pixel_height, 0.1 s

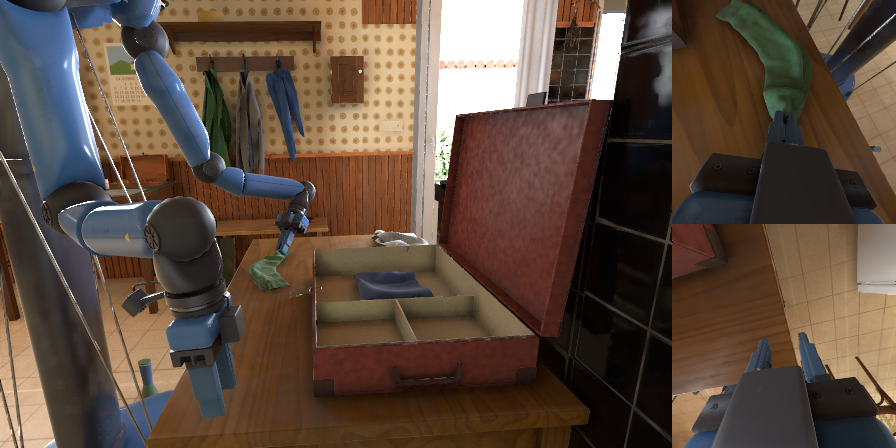R -161 329 418, 9 100 0, 0 0 -100, 40. L -181 361 1124, -30 72 -63, -90 0 44, 5. Base. Camera 388, -1 24 97, 100 2 0

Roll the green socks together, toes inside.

R218392059 L280248027502500499495 B500500500
